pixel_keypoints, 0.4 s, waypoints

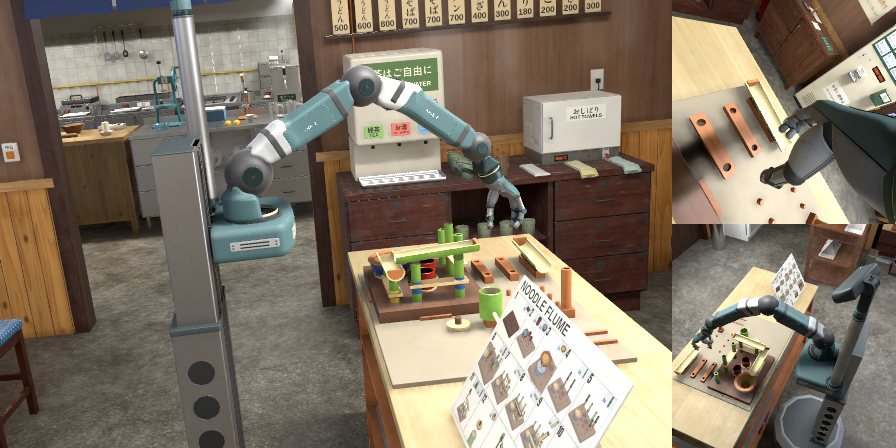R 453 -1 1947, -4 99 15, 92 -3 40, 63, tips 15 8 125, 24 86 125, 7 85 125. Base. Camera 736, -8 -96 -27

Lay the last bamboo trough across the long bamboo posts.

R695465526679523552705519537t500500500i500500500m500500500 B500500500
